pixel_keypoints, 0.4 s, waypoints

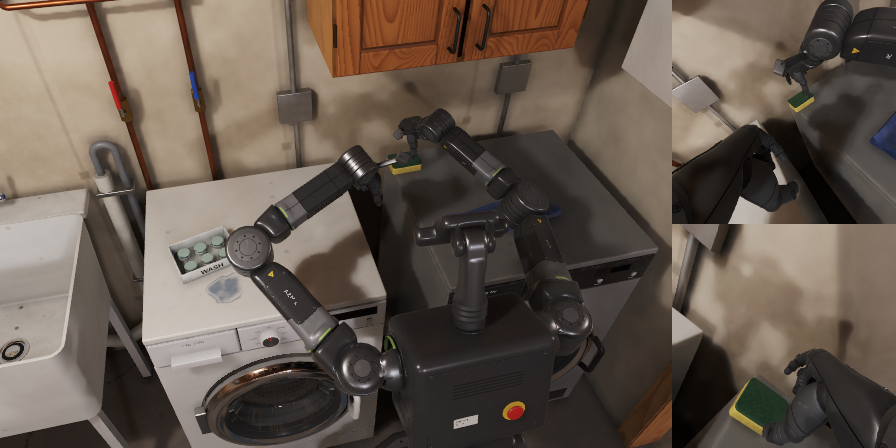R 214 -238 1645, -6 54 84, -29 -82 50, 52, tips 15 1 124, 15 92 125, 6 44 74, -10 41 66, -21 39 60. L 108 -75 1408, 27 67 69, 6 70 -71, 18, tips 15 -24 124, 15 -70 125, 7 -44 74, -10 -40 66, -22 -39 59. Camera 1081, -1 -71 -70

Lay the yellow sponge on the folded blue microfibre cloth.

R573364535571417533563390532i500501500m500500500r500500500l501500499 L530404500541461502539450498t501500500i500500500m500501499r500500500l501500500
